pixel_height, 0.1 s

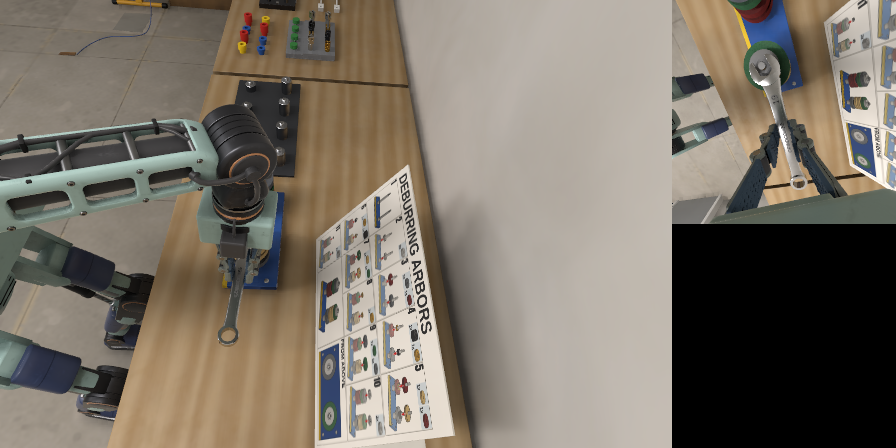R -110 582 290, -11 99 -3, 99 11 -2, 19. Base. Camera 758, 7 83 56, 100 -9 0

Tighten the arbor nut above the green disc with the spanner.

R233270175500505499488 B500500500
